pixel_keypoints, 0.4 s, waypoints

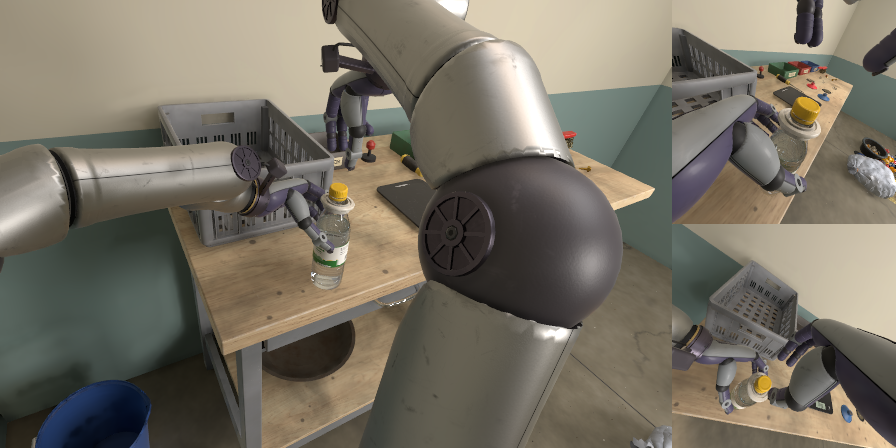R 12 -115 593, -11 80 59, -31 -59 74, 46, tips 16 20 137, 25 83 138, 5 83 138, -11 31 88. L -10 8 681, 68 65 34, -13 56 -82, 82, tips 17 -2 137, 27 -101 138, 5 -101 138, -16 -101 134. Camera 535, 11 -80 -58

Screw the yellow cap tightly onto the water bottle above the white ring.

R517271500t499499500i500500500m500500500r500500499 L444438500490530503497483496t500498500i500503500m500503500r501503500
